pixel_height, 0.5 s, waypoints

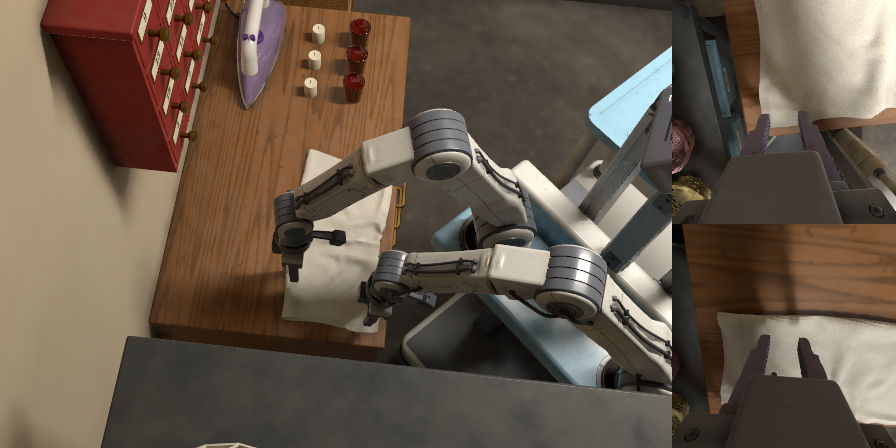R -49 1379 561, -1 100 0, 11 0 99, 32. L 99 1389 473, -11 99 6, 11 -5 99, 32. Camera 1440, 2 90 43, 100 -2 0

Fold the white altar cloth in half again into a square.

R289301044500500500498 L367313040494499499500
